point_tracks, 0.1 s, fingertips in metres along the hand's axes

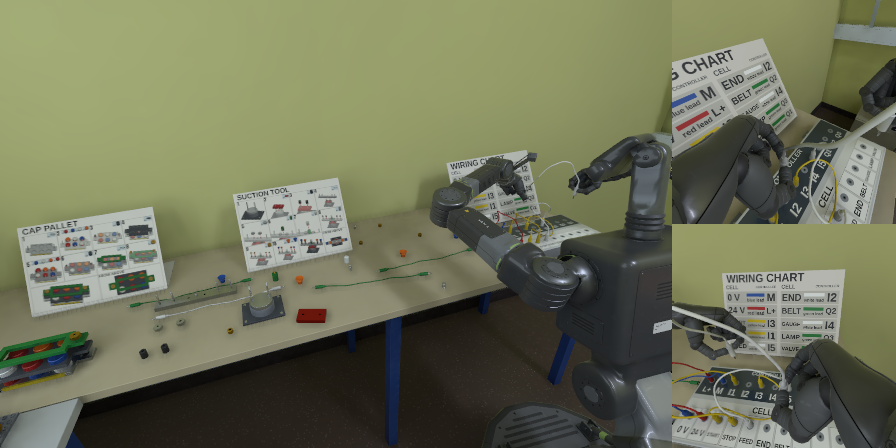R 855 -113 1181, -58 76 29, -14 -45 88, 2, tips 18 34 106, 18 56 108, 6 45 63, -10 43 56, -22 42 50. L 716 -98 1240, 61 76 22, -31 49 -82, 2, tips 17 -34 106, 20 -56 108, 7 -45 63, -10 -43 56, -22 -42 51. Base. Camera 1496, -6 -89 -46
0: (600.4, 164.4, 1.146)
1: (575.4, 192.5, 1.171)
2: (570.7, 190.4, 1.190)
3 thumb: (0.018, 0.034, 0.106)
4 index: (0.018, 0.056, 0.108)
5 middle: (0.006, 0.045, 0.063)
6 ring: (-0.010, 0.043, 0.056)
7 little: (-0.022, 0.042, 0.050)
10: (509.1, 171.6, 1.214)
11: (525.2, 198.1, 1.231)
12: (524.3, 195.7, 1.249)
13 thumb: (0.017, -0.034, 0.106)
14 index: (0.020, -0.056, 0.108)
15 middle: (0.007, -0.045, 0.063)
16 ring: (-0.010, -0.043, 0.056)
17 little: (-0.022, -0.042, 0.051)
base: (0.000, 0.000, 0.000)

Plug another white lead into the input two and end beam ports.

0: (608.2, 165.5, 1.160)
1: (583.0, 193.1, 1.187)
2: (578.7, 191.1, 1.205)
3 thumb: (0.018, 0.038, 0.104)
4 index: (0.019, 0.050, 0.104)
5 middle: (0.007, 0.045, 0.063)
7 little: (-0.021, 0.041, 0.051)
10: (507.3, 182.5, 1.235)
11: (523.1, 208.2, 1.254)
12: (522.3, 205.9, 1.270)
13 thumb: (0.017, -0.037, 0.105)
14 index: (0.020, -0.049, 0.104)
16 ring: (-0.010, -0.044, 0.056)
